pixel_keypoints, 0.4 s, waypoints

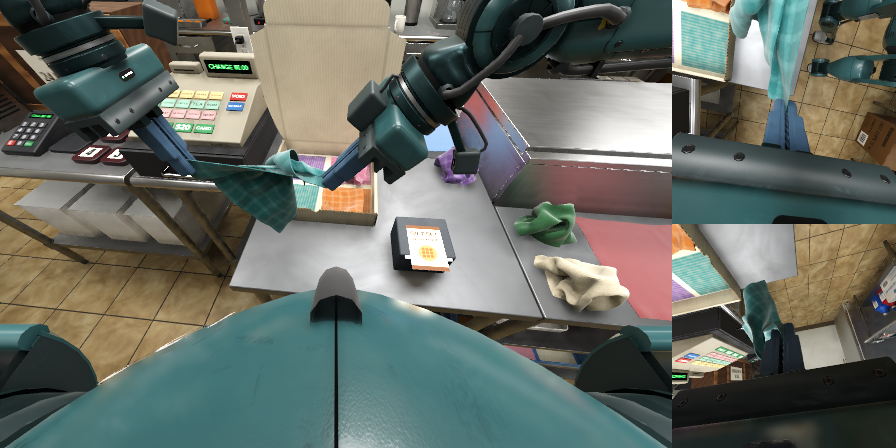R -4 -62 302, -64 43 64, -8 79 -61, 2. L -209 -83 311, 22 61 76, -10 79 -61, 2. Base. Head 0 52. Camera 496, 0 -62 -79

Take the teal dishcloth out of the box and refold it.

R565330502494424502492437512 L257259497342415503349403494 B500500500 E499500
